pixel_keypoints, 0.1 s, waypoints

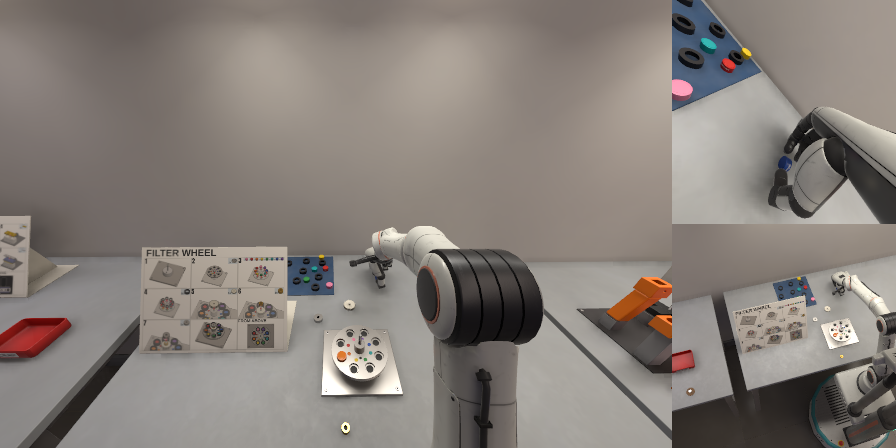R 168 224 907, 19 86 47, -12 -46 88, 17, tips 24 39 155, 24 94 157, 9 61 106, -14 57 94, -30 56 85. Base. Camera 629, 0 -88 -47

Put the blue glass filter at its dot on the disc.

R540545501541584506539577494t500500500i500499500m500500500r500500500l500500500 B500500500
